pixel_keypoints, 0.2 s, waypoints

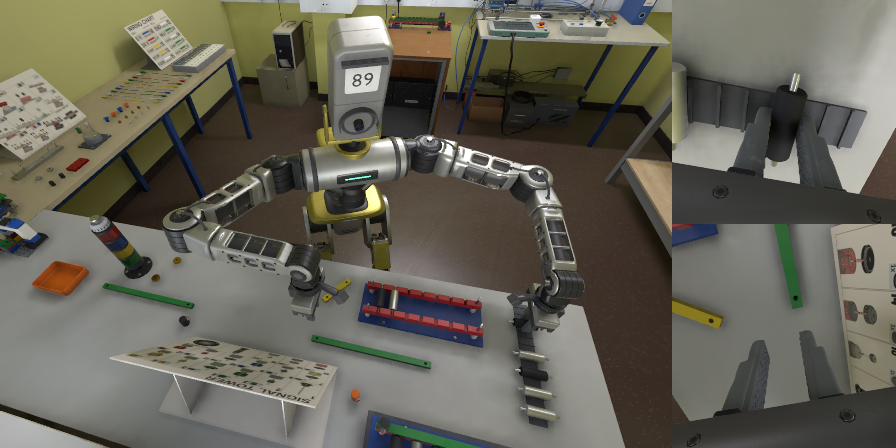R -59 219 798, 4 67 74, -24 73 -64, 28. L 535 279 882, 3 67 75, 26 -73 64, 23. Base. Camera 1665, -4 -67 -74

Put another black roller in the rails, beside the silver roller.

R471590500 L710610484690637478691647494 B500500500
